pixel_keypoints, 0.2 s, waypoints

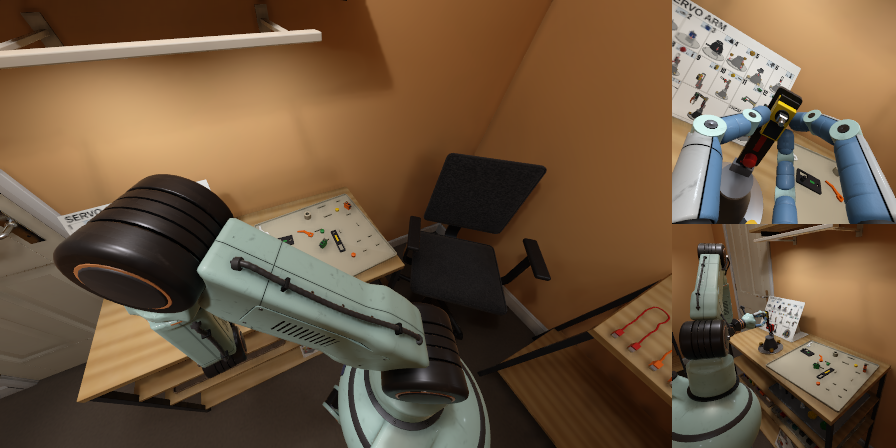R -349 93 602, -48 -66 58, 88 -35 33, 17, tips 0 -23 146, 10 8 144, -11 8 145. Base. Head -48 48. Camera 1553, 0 -67 -74

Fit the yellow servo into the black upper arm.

R377606498365552503374547494t500507497i496496498m504495498 B500500500
